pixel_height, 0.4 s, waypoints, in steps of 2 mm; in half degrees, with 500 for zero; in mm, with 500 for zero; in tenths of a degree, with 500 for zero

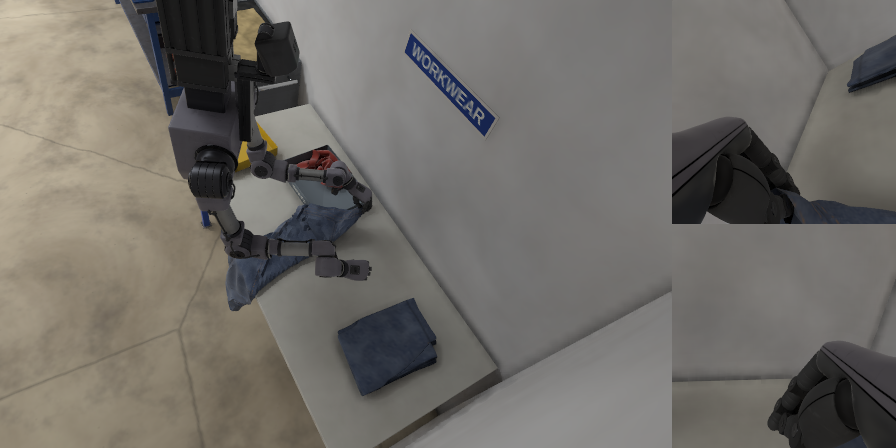R 331 1430 806, 33 84 43, 94 -31 -11, 0, tips 11 48 121, 20 43 122, 5 52 126, -11 51 122, -29 52 109. L 354 1472 1117, 26 96 -12, -87 28 39, 0, tips 11 -42 123, 21 -49 125, 5 -52 127, -11 -47 122, -28 -48 109. Base. Camera 2415, 13 81 57, 99 -16 0

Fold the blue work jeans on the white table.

R361266493t507524486i499490494m500489494r500500500l500500500 L358217447502498504500t509467482i498521489m500513493r499499500l500499501 B500500500
